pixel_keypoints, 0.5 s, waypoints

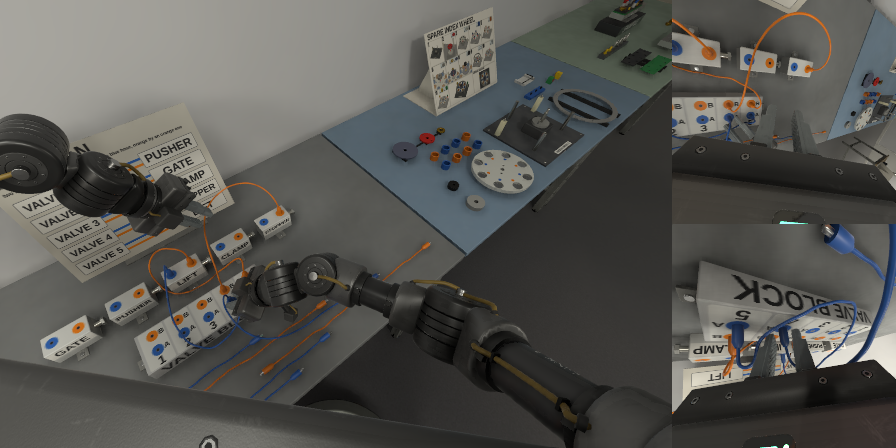R -241 179 723, -69 30 66, -20 79 -58, 22. L -283 -14 639, 34 21 92, 73 -68 -11, 22. Base. Camera 752, 0 -59 -81

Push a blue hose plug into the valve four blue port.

R461578375432577398425609389 L314465500 B500500500
